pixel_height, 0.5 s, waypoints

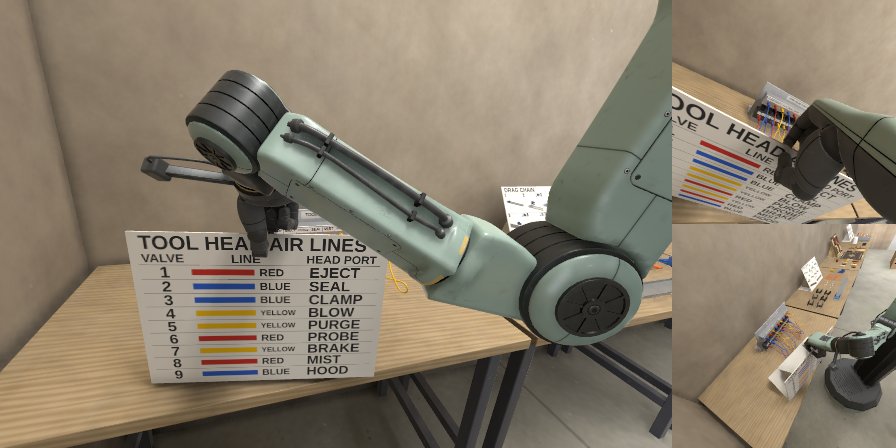R -104 205 459, -2 98 22, 6 -22 97, 0, tips 21 45 128, 25 62 131, 8 54 76, -13 52 67. Base. Camera 491, 2 32 95, 100 -6 0

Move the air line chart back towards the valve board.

R268256254488500500500t502510495i502490493r500500500 B499500500
